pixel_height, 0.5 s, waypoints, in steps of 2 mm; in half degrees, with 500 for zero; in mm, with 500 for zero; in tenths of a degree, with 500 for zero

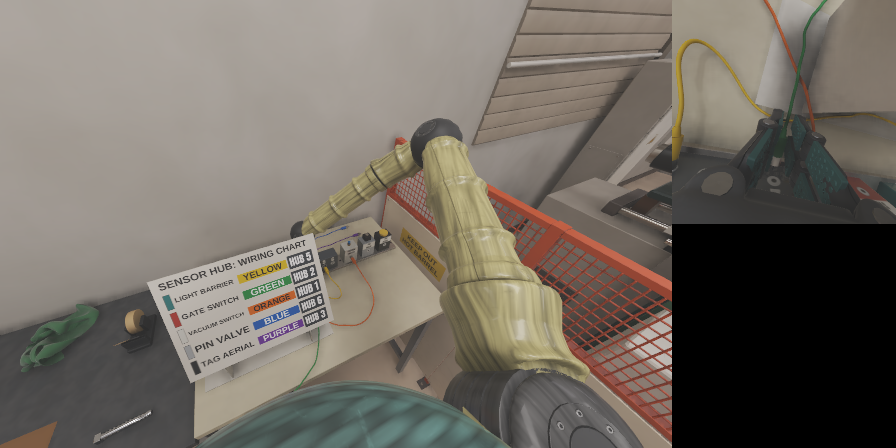R -126 753 513, -5 97 -25, -91 -15 -40, 14. Base. Camera 1679, 0 65 76, 100 0 0

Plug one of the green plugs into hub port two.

R301282463500500500487 B500500500
